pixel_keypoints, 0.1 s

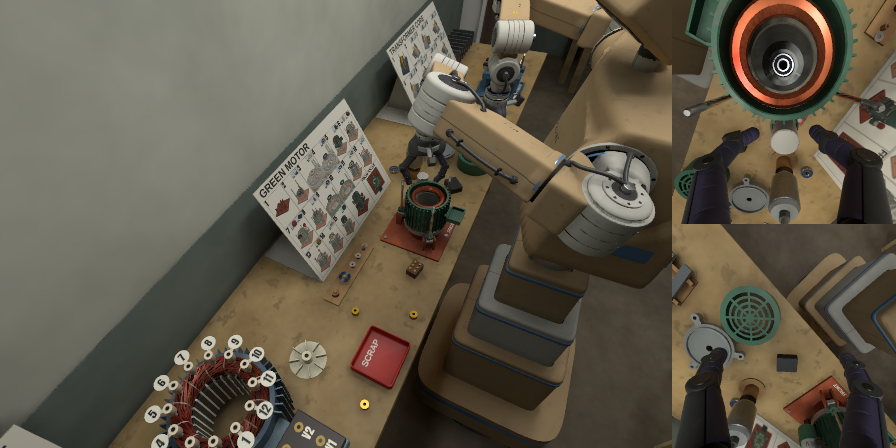R 424 -226 1109, 9 64 76, 27 72 -64, 126, tips 0 -75 146, 0 74 147. L 237 -122 1055, 8 65 75, -100 8 4, 58, tips 0 38 146, 0 -37 147. Base. Camera 862, -9 -65 -76

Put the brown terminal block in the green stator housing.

R655327500 L590371487570428489601423488t500500500i500499500 B500500500
